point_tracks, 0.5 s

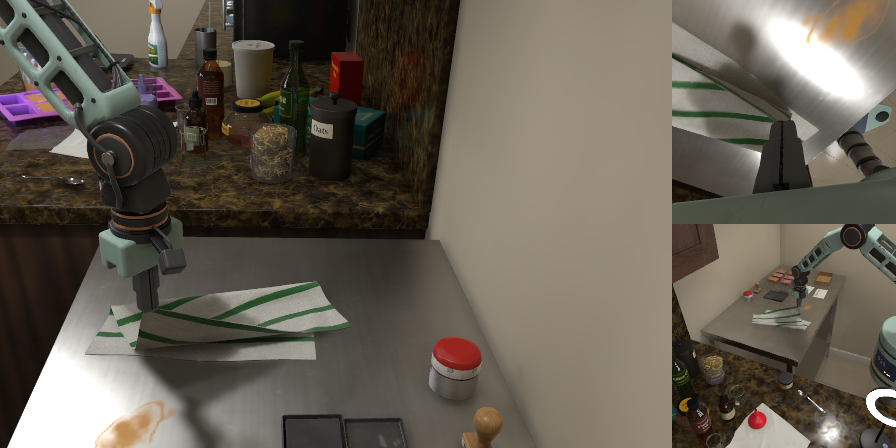R -237 117 856, -5 89 46, -62 33 -71, 0. Camera 576, 6 -89 -45
0: (140.7, 231.6, 0.801)
1: (154.5, 311.5, 0.863)
2: (141.4, 318.4, 0.849)

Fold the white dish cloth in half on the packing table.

0: (121.0, 198.8, 0.821)
1: (135.3, 279.7, 0.883)
2: (121.8, 285.2, 0.869)
